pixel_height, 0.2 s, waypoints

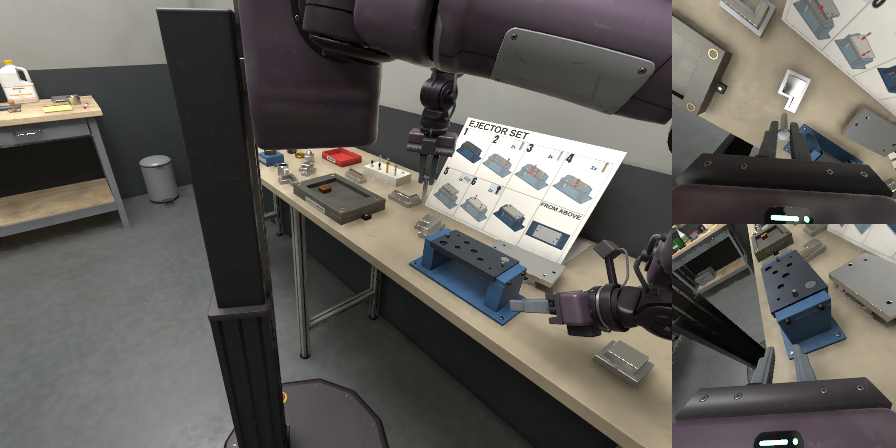R 346 444 484, -50 57 65, 87 28 42, 26. L 237 344 846, 0 100 0, 91 0 -41, 16. Base. Camera 510, 0 49 87, 100 -1 0

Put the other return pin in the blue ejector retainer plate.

R523304067500500500500 L429183167500511499484 B500500500
